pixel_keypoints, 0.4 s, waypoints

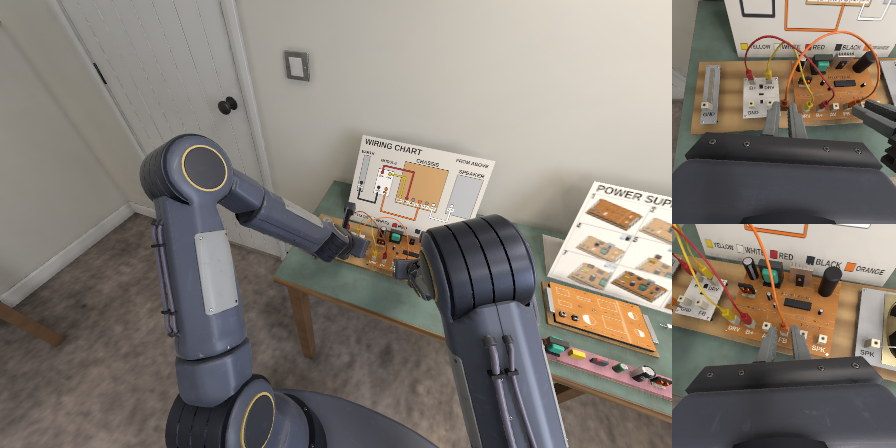R 210 116 811, 4 -1 100, 100 4 -4, 20. L 61 51 815, 34 5 94, 87 35 -34, 11. Base. Camera 734, 0 -69 -72

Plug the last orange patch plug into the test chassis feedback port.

R575551458562540466576543461 L500504499519510494514507492 B500500500
